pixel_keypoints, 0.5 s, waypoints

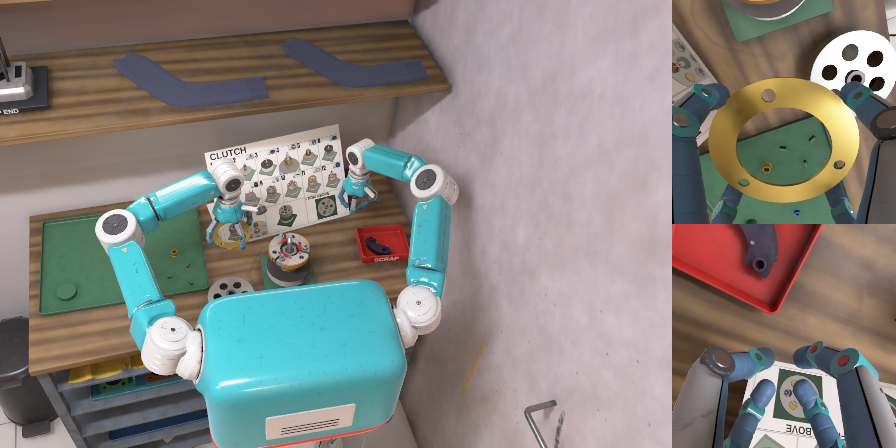R 53 -56 1946, -9 65 75, -99 -17 2, 24, tips 0 -19 123, 19 0 123, 0 19 123, -19 0 123. L -289 21 1753, -9 66 75, 62 63 -48, 106, tips 0 60 124, 59 0 123, 0 -59 124, -59 0 123. Base. Camera 1555, 9 -65 -75

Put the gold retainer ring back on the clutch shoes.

R521429500525473500508469500t500500500i499500500m500500500r500500500 L470469501480532503457494500t500499500i496500501m500503501r504500501 B500500500
